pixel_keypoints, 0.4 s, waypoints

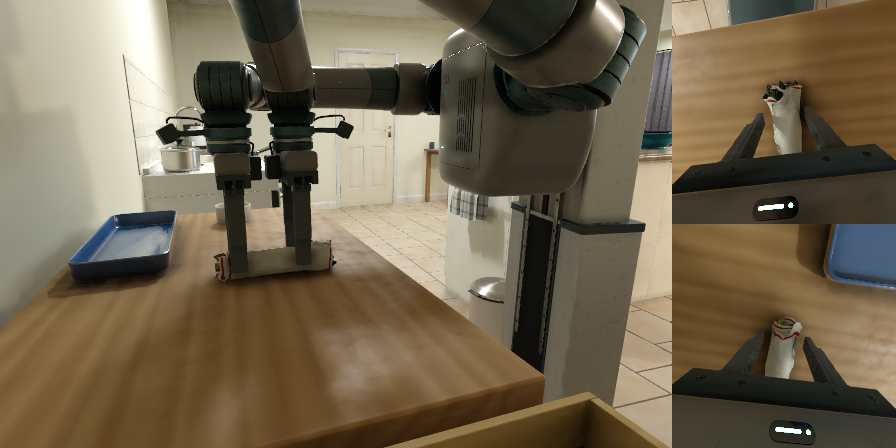R -159 52 641, 1 97 25, -30 -23 92, 74. L -64 43 671, 2 97 25, 30 23 -93, 74. Base. Camera 235, -2 -97 -24

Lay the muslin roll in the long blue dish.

R393446496401569501397544493 L455440495463558499453534490 B500500500
